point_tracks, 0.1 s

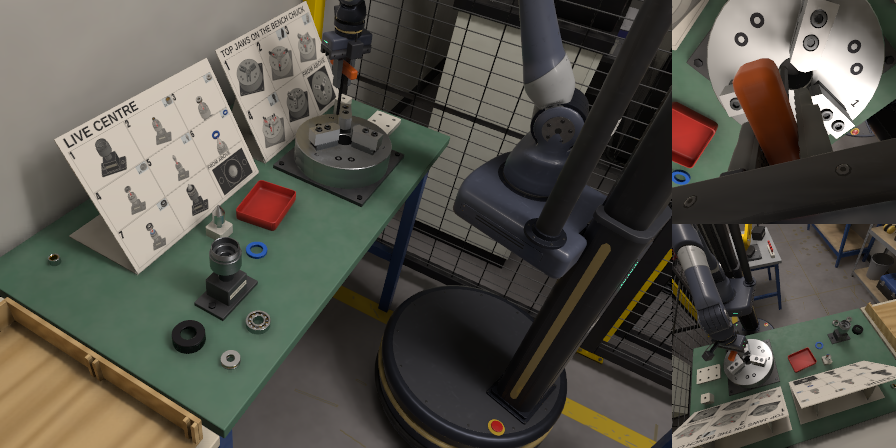R 15 -346 1326, -11 73 67, 84 -29 45, 20. Base. Camera 863, 11 -73 -67
0: (347.1, 31.9, 1.246)
1: (334.1, 81.3, 1.317)
2: (347.8, 78.6, 1.335)
base: (0.000, 0.000, 0.000)

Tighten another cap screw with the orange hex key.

0: (342.4, 34.4, 1.234)
1: (334.6, 84.3, 1.307)
2: (338.7, 81.2, 1.321)
